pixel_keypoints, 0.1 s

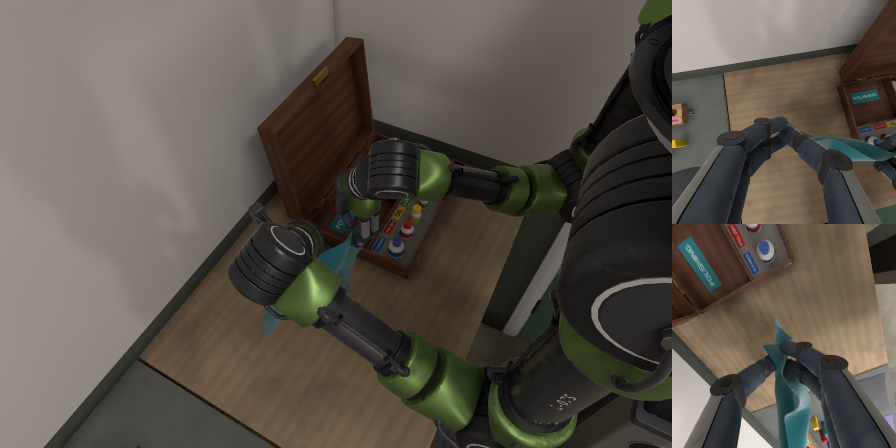R 38 21 897, -1 64 77, 63 60 -49, 0, tips 0 -8 146, 12 4 148, -12 5 147. L -99 67 777, -32 27 91, 71 -56 42, 0, tips 0 5 147, 12 -5 147, -12 -4 148. Base. Camera 983, -3 -61 -79

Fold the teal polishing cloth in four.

R518448497515507499522516499t500511495i500490495m500493497 L450528507443552507433568505t500494497i500504498m500507497 B500500500
